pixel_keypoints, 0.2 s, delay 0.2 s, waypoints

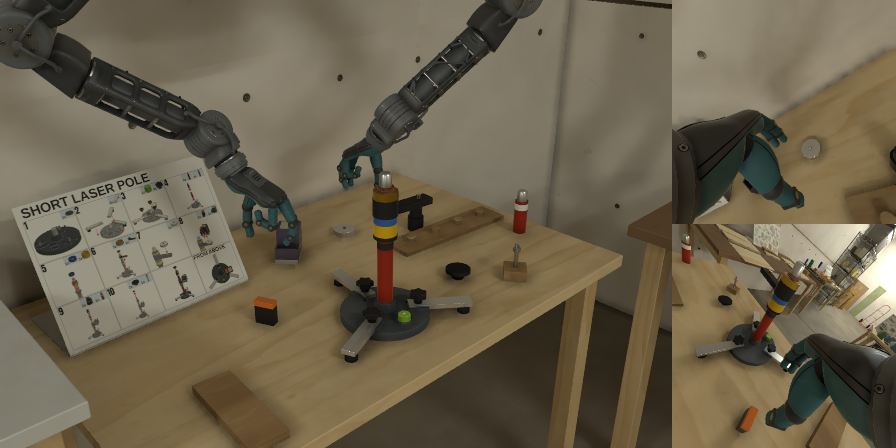R -129 19 1397, 3 90 43, 93 14 -35, 66, tips 15 6 124, 24 88 125, 6 87 125, -10 41 66. L 64 -89 1715, 1 91 41, 74 27 -61, 77, tips 14 -1 125, 24 -92 126, 6 -92 125, -10 -40 66. Base. Camera 805, -2 -91 -42

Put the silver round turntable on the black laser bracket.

R421483523405559523446571522t500499500i500500500m500500500r500500500 L511394546527470545495456545t500500500i500499500m500500500r500500500 B500500500
